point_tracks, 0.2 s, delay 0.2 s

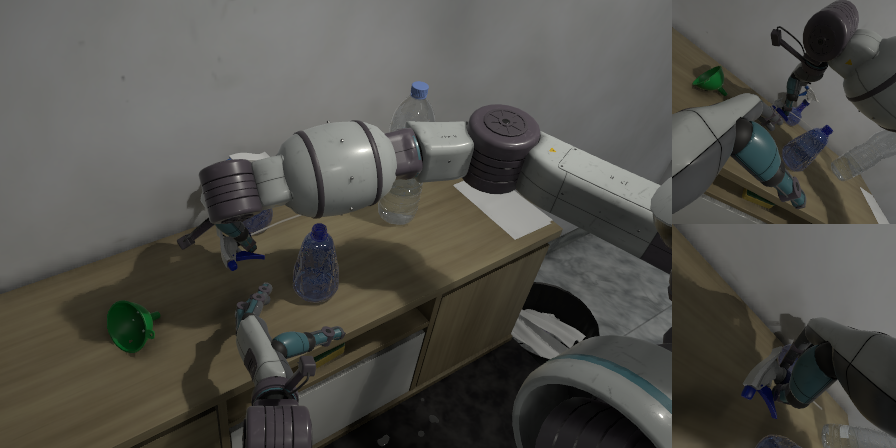R -178 19 1142, 25 57 78, -51 -61 60, 17, tips 21 28 153, 24 75 155, 9 55 80. L -62 148 998, 48 -29 83, 84 41 -35, 119, tips 21 14 152, 30 -130 153, 6 -130 154. Camera 889, 7 -73 -68
0: (215.1, 194.7, 1.048)
1: (245.2, 239.1, 1.131)
2: (236.9, 226.8, 1.153)
3: (0.021, 0.028, 0.153)
4: (0.024, 0.075, 0.155)
5: (0.009, 0.055, 0.080)
10: (254.2, 345.9, 0.899)
11: (332.6, 332.5, 0.974)
12: (263.5, 293.9, 1.023)
13: (0.021, 0.014, 0.152)
14: (0.030, -0.130, 0.153)
15: (0.006, -0.130, 0.154)

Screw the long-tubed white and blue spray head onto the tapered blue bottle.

0: (222.9, 181.9, 1.032)
1: (244.7, 227.8, 1.119)
2: (240.2, 220.2, 1.132)
3: (0.022, 0.034, 0.152)
4: (0.025, 0.070, 0.154)
10: (254.4, 345.7, 0.899)
11: (332.8, 332.4, 0.974)
12: (263.7, 293.8, 1.023)
13: (0.021, 0.013, 0.152)
15: (0.006, -0.130, 0.155)
